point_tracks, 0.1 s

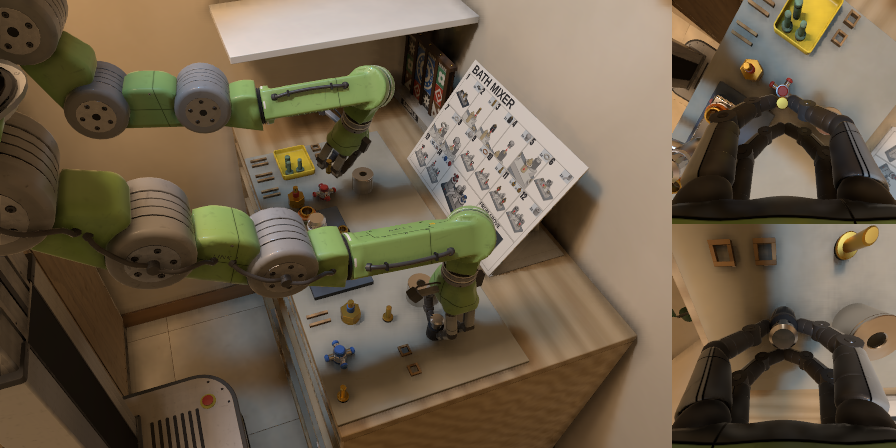R 208 189 1009, 0 69 72, -32 -68 65, 24, tips 18 -20 146, 18 20 146, -18 5 142, -18 -6 142. L -1 -133 1198, -26 49 83, 63 -56 53, 8, tips 19 10 146, 18 -14 146, -18 -4 146, -18 6 146. Base. Camera 896, 0 -69 -72
0: (454.2, 283.8, 0.922)
1: (449.2, 331.3, 0.994)
2: (438.7, 312.8, 1.023)
3: (0.018, -0.020, 0.146)
4: (0.018, 0.020, 0.146)
5: (-0.018, 0.005, 0.142)
6: (-0.018, -0.006, 0.142)
10: (349.5, 131.0, 1.099)
11: (338.3, 161.5, 1.206)
12: (330.5, 167.7, 1.191)
13: (0.019, 0.010, 0.146)
14: (0.018, -0.014, 0.146)
15: (-0.018, -0.004, 0.146)
16: (-0.018, 0.006, 0.146)
base: (0.000, 0.000, 0.000)

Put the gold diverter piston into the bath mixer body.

0: (454.2, 284.0, 0.922)
1: (447.4, 328.3, 0.999)
2: (440.4, 316.0, 1.018)
3: (0.018, -0.003, 0.139)
4: (0.018, -0.005, 0.136)
5: (-0.018, -0.004, 0.137)
6: (-0.018, 0.004, 0.137)
10: (357.3, 145.4, 1.061)
11: (342.6, 177.5, 1.164)
12: (337.5, 182.5, 1.153)
13: (0.019, -0.003, 0.140)
14: (0.018, 0.004, 0.137)
15: (-0.018, 0.015, 0.135)
16: (-0.018, -0.012, 0.136)
